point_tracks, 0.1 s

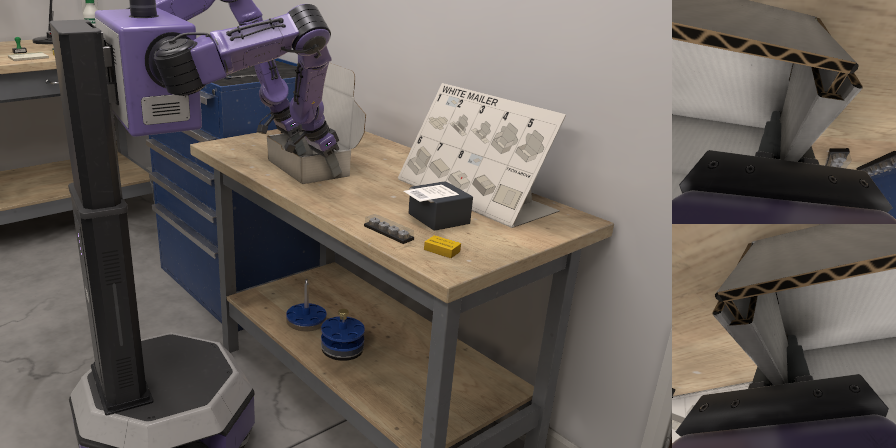R -5 -156 1958, 36 76 55, -48 -35 80, 14. L -116 -236 2143, 34 76 55, -48 -36 80, 13. Base. Camera 670, 2 -92 -40
0: (317.8, 134.6, 1.892)
1: (336.0, 170.7, 1.944)
2: (330.4, 167.3, 1.971)
10: (283.8, 116.0, 2.077)
11: (296.0, 146.8, 2.156)
12: (300.6, 149.7, 2.130)
base: (0.000, 0.000, 0.000)

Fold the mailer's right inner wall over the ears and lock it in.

0: (318.2, 141.2, 1.902)
1: (335.9, 177.0, 1.955)
2: (331.1, 174.0, 1.979)
10: (283.8, 120.9, 2.083)
11: (296.4, 151.3, 2.162)
12: (300.4, 154.0, 2.139)
